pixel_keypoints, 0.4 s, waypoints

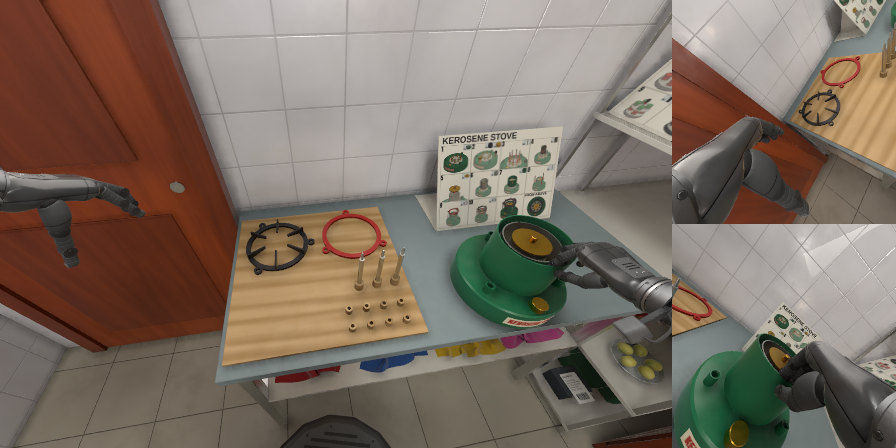R 460 95 537, -2 29 96, -17 -94 28, 0, tips 14 40 124, 20 54 126, 4 54 125, -12 60 121, -27 50 110. L -385 16 434, 0 70 71, -34 67 -66, 96, tips 15 12 123, 21 -106 124, 4 -106 125, -13 -107 122, -28 -104 102. Base. Head 5 45. Camera 632, 0 -71 -71

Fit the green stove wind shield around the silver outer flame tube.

R782556504721574504717560503t503522491i499485494m501494497r500495498l500500500 L215423501236552500300479500t500500500i500500500 B500500500
